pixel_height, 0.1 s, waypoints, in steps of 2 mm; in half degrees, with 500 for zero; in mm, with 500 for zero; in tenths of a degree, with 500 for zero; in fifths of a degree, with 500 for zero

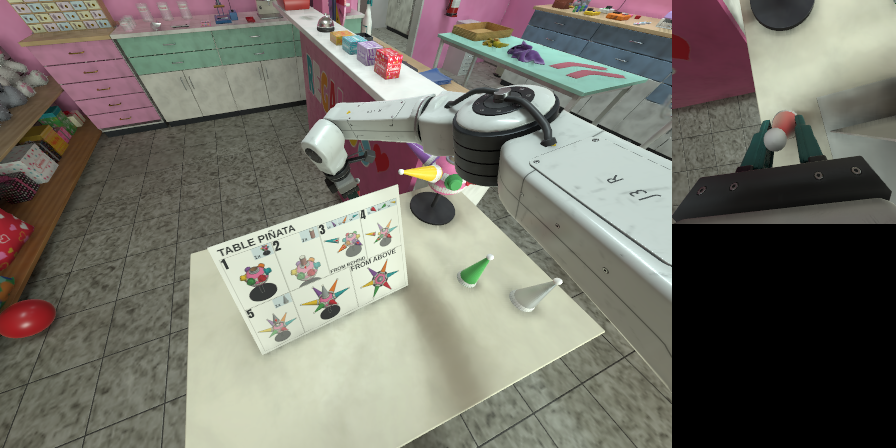R 56 488 486, 39 91 16, 34 2 -94, 31. Base. Head -20 52. Camera 1398, 0 79 62, 100 0 0

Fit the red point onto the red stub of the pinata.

R355192464500500501469 B500500500 E500499
